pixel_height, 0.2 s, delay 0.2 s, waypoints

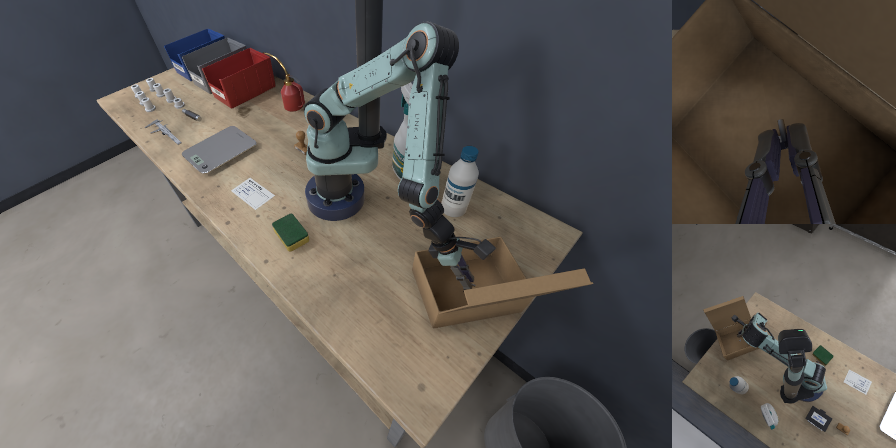R 226 625 344, 49 84 -24, -45 1 -89, 7. Camera 701, -6 77 63, 100 8 0

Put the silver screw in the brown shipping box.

R472288028499498501493
